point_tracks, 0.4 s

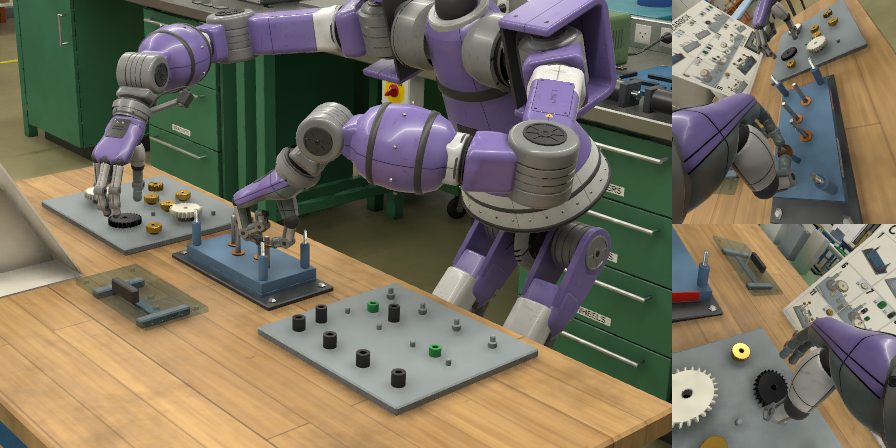R -351 -37 1863, -1 94 34, -35 31 -88, 67, tips 15 6 124, 24 88 126, 6 88 125, -10 41 66. L -104 36 1645, -2 94 35, 90 17 -41, 6, tips 18 -32 107, 18 -61 108, 7 -45 63, -10 -43 56. Base. Camera 662, 1 -94 -34
0: (120.0, 130.6, 1.822)
1: (136.9, 192.9, 1.901)
2: (110.0, 208.3, 1.825)
3: (0.015, 0.006, 0.124)
4: (0.024, 0.088, 0.126)
5: (0.006, 0.088, 0.125)
6: (-0.010, 0.041, 0.066)
10: (264.0, 169.7, 1.603)
11: (272.4, 249.3, 1.640)
12: (256.7, 246.1, 1.650)
13: (0.018, -0.032, 0.107)
14: (0.018, -0.061, 0.108)
15: (0.007, -0.045, 0.063)
16: (-0.010, -0.043, 0.056)
base: (0.000, 0.000, 0.000)

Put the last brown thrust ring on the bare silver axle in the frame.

0: (120.1, 130.5, 1.822)
1: (137.0, 192.9, 1.901)
2: (110.1, 208.2, 1.825)
10: (264.0, 176.7, 1.607)
11: (270.5, 255.5, 1.645)
12: (258.7, 253.1, 1.653)
13: (0.017, -0.034, 0.104)
14: (0.019, -0.056, 0.106)
